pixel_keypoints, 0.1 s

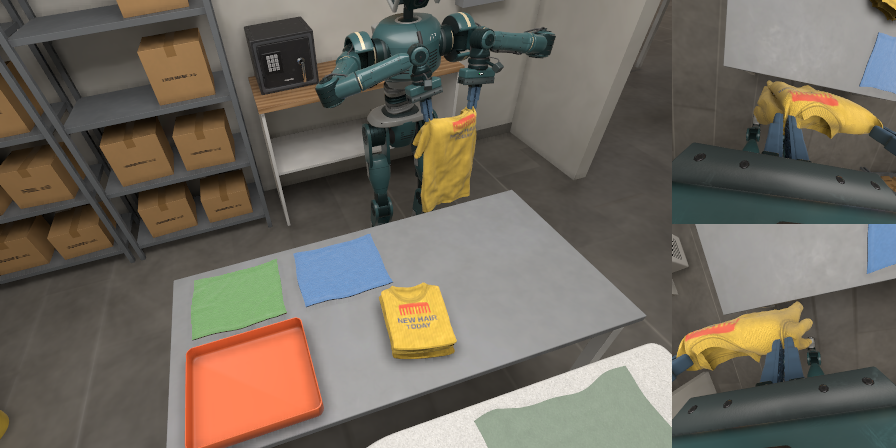R 317 -368 1318, 28 80 54, -93 37 -7, 4. L 476 -416 1338, 2 87 49, -97 13 -20, 5. Base. Camera 1818, -9 -73 -68

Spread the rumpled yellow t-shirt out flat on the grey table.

R585299508594346512585352511 L640277508629331510637330512 B500500500
